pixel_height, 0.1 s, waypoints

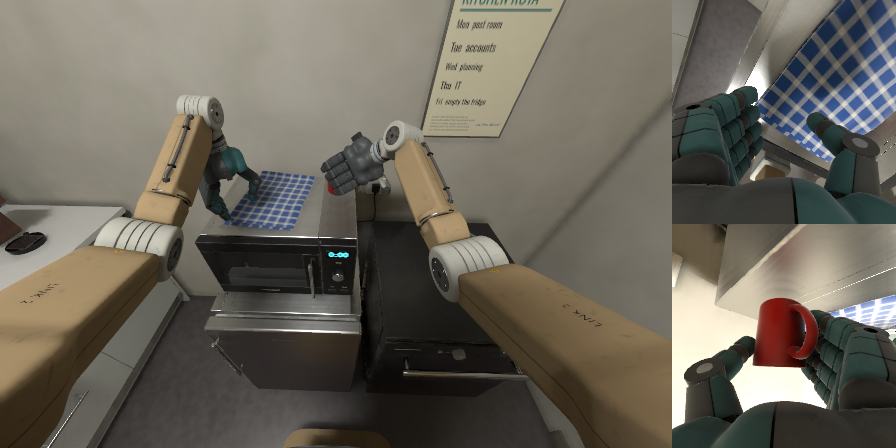R 18 401 683, -54 67 51, -69 -1 -73, 69, tips 0 -54 180, 43 41 183, 14 41 183, -14 41 183, -43 41 183. L -311 433 584, -1 100 9, 84 -4 54, 68, tips 0 48 180, 43 -46 183, 14 -46 183, -14 -46 183, -43 -46 183. Head 2 42. Camera 793, 0 68 74, 100 0 0

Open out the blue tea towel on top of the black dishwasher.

R331172392500494500485t500523496i500490498m500490498r500490498l500490498 L226201364504473498501t500501500i500500500m500500500r500500500l500500500
